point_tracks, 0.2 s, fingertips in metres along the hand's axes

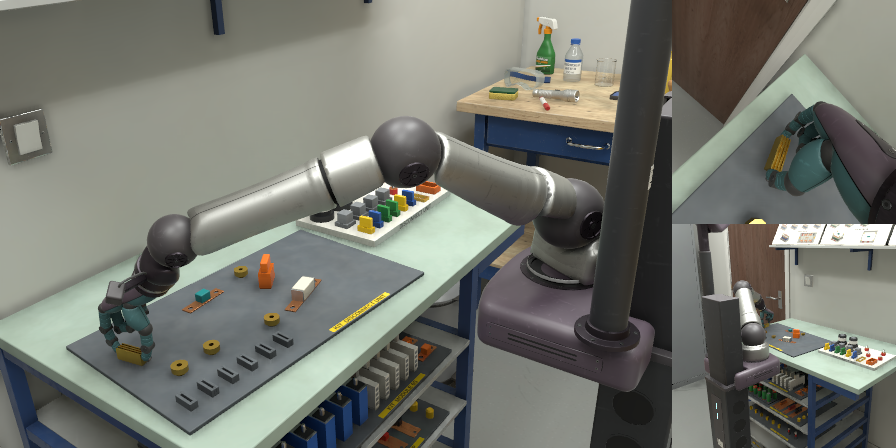R -331 201 1085, 4 91 41, -90 -15 42, 28, tips 15 16 124, 16 75 125, 6 43 65, -9 41 57, -21 41 53. Base. Camera 654, -4 -91 -41
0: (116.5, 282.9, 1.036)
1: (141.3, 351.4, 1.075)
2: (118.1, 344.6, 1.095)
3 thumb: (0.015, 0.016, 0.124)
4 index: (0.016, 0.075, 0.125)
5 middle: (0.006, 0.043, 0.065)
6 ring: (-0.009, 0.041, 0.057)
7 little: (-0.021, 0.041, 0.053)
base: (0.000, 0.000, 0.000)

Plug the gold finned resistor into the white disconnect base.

0: (118.3, 262.4, 1.030)
1: (139.5, 331.0, 1.072)
2: (123.4, 326.6, 1.086)
3 thumb: (0.016, 0.032, 0.121)
4 index: (0.017, 0.062, 0.123)
5 middle: (0.006, 0.044, 0.063)
6 ring: (-0.010, 0.042, 0.056)
7 little: (-0.021, 0.041, 0.051)
